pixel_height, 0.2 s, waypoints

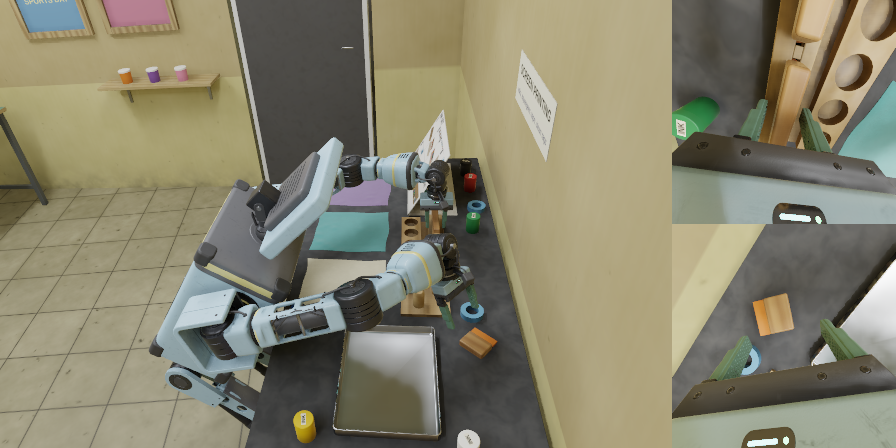R 263 1001 941, 28 91 -32, -75 0 -66, 96. L 269 1036 1416, 0 100 0, -99 0 12, 46. Base. Camera 1112, -5 58 81, 100 9 0

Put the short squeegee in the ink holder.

R462313112500500500501 L435223076500500500499 B500500500
